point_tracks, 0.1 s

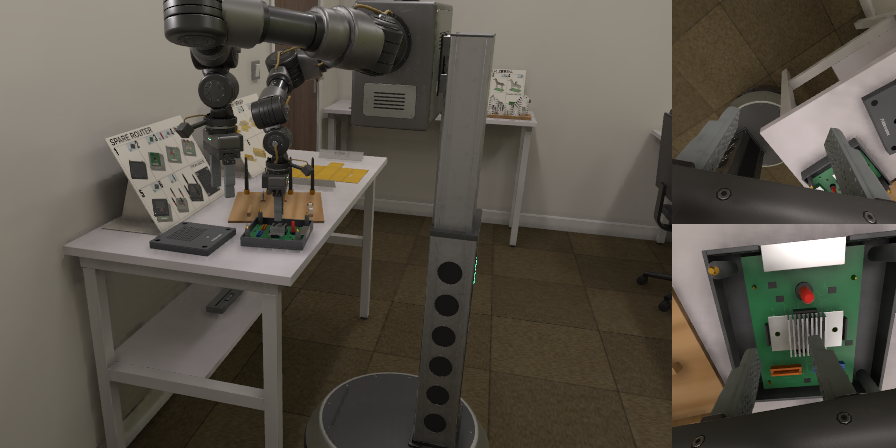R -161 -29 1634, -2 94 34, 1 34 -94, 45. L -247 -82 1266, -3 94 34, -48 -31 82, 80. Base. Camera 596, 2 -94 -34
0: (277.5, 171.2, 1.593)
1: (278.9, 208.8, 1.665)
2: (277.0, 216.4, 1.604)
10: (219.7, 130.8, 1.225)
11: (214.7, 179.7, 1.307)
12: (229.3, 191.6, 1.225)
base: (0.000, 0.000, 0.000)

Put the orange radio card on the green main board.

0: (278.9, 164.4, 1.653)
1: (277.6, 202.3, 1.713)
2: (281.3, 206.6, 1.676)
10: (219.8, 130.5, 1.227)
11: (214.8, 179.5, 1.308)
12: (229.4, 191.3, 1.226)
